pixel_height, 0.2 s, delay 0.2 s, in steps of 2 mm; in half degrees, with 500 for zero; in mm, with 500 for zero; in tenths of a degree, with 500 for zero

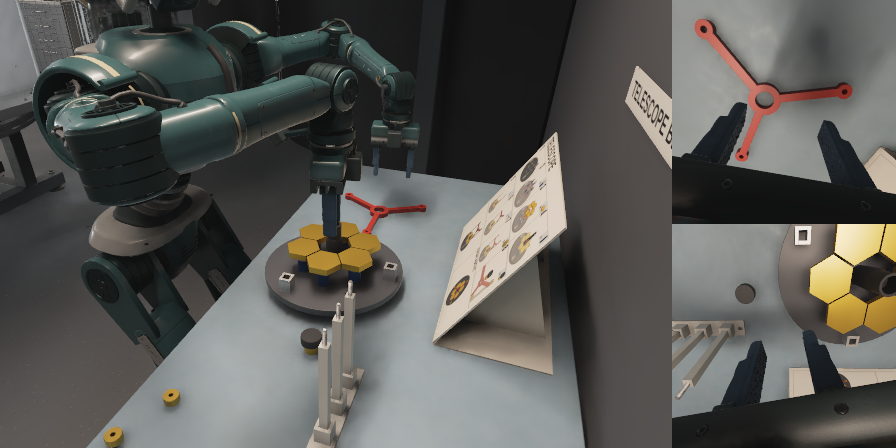R -3 369 652, 2 100 -2, 12 1 99, 36. L 145 470 1086, -1 100 0, 99 1 -16, 69. Base. Camera 1382, 1 50 87, 100 -1 0

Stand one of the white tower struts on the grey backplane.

R331241518499433502500 L391170455 B500500500
